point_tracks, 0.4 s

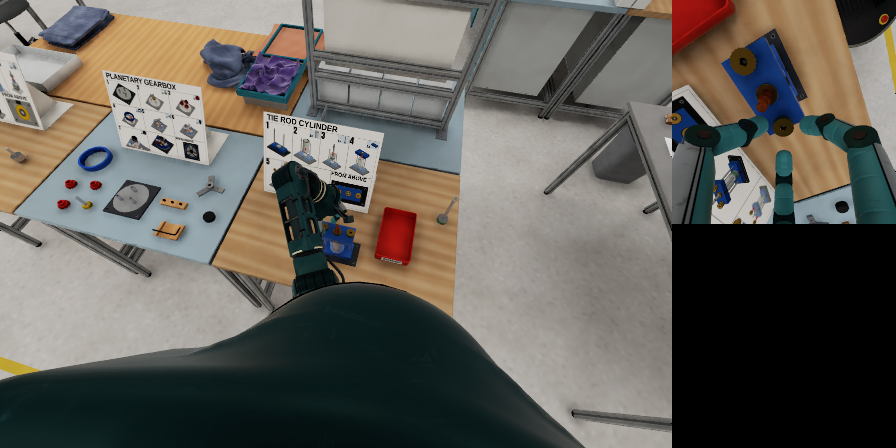R -35 -5 847, 0 50 87, -95 26 -15, 37, tips 0 -27 152, 23 14 153, -23 14 153. Base. Camera 1720, 0 -50 -87
0: (321.7, 198.5, 0.743)
1: (332.6, 218.9, 0.851)
2: (314.2, 224.0, 0.843)
3: (0.000, -0.027, 0.152)
4: (0.023, 0.014, 0.153)
5: (-0.023, 0.014, 0.153)
base: (0.000, 0.000, 0.000)

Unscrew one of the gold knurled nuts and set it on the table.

0: (321.1, 202.1, 0.760)
1: (332.1, 222.1, 0.868)
2: (313.7, 226.4, 0.861)
4: (0.024, 0.014, 0.152)
5: (-0.024, 0.014, 0.152)
